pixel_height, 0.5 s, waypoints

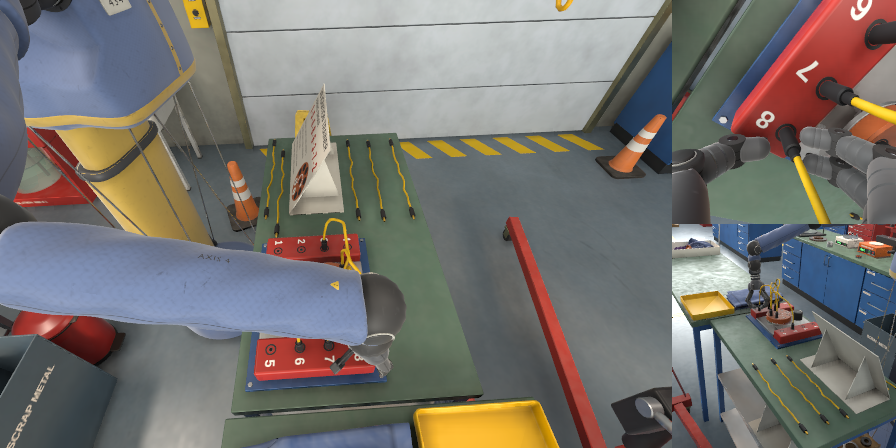R 48 732 280, 1 95 30, -64 -22 73, 32, tips 0 -26 159, 15 25 160, -15 31 160. Base. Camera 808, -1 75 66, 100 1 0

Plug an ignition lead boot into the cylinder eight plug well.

R359340098500493500497t500500500i500499500m500495500 B500500500
